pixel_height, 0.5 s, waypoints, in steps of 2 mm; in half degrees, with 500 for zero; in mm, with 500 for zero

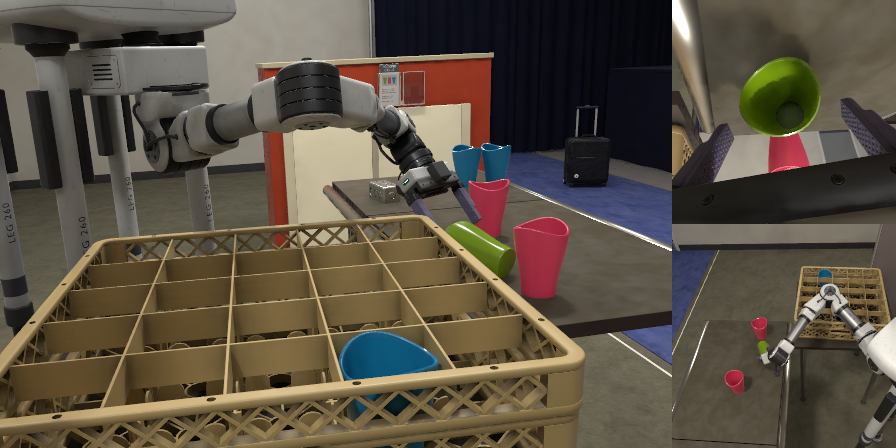R 211 310 1122, 44 74 -51, 76 0 65, 110. Camera 1151, -1 26 97, 100 4 0

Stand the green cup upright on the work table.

R469248398500500500500
